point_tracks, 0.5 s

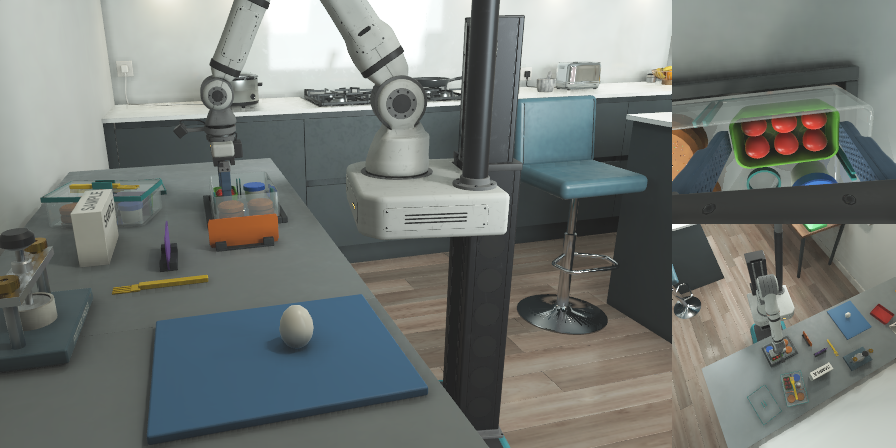R -260 -82 1328, 0 92 40, -25 -38 89, 94. Base. Camera 383, -2 -95 -32
0: (220.0, 138.0, 1.281)
1: (226.3, 196.3, 1.277)
2: (222.4, 180.3, 1.379)
base: (0.000, 0.000, 0.000)

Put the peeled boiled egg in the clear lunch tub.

0: (219.4, 129.8, 1.273)
1: (225.8, 188.4, 1.270)
2: (221.9, 172.8, 1.372)
